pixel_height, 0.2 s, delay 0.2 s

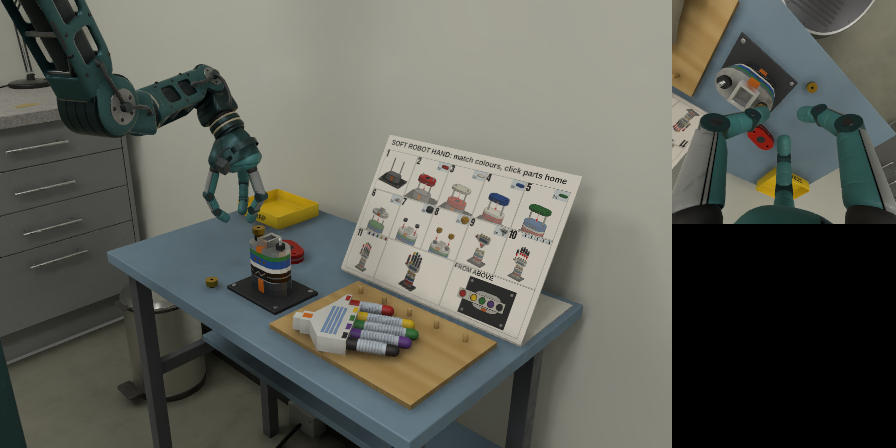R -188 429 1117, 0 100 0, -83 0 56, 38, tips 0 -28 152, 23 13 152, -23 13 152. Base. Camera 590, 0 38 93, 100 1 0

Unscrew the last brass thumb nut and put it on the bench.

R256211161499548500501t500499500i501500500m499500500 B500500500
